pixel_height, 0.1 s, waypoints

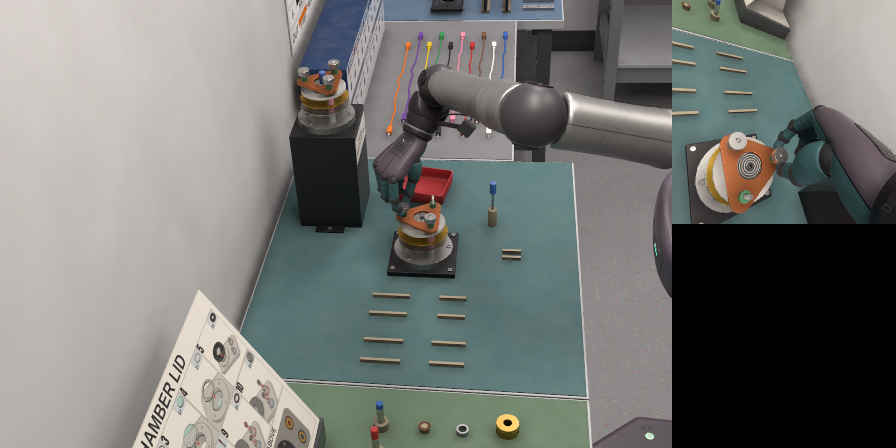R 39 1057 1460, 0 100 0, -78 0 -62, 4, tips 7 33 125, 23 60 126, 7 44 70, -10 42 62, -21 40 56. Base. Camera 1180, -5 60 80, 100 8 0

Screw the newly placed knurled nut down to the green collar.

R402204124500500500497t508508498i498491497m500500500r500500500l500500500 B500500500
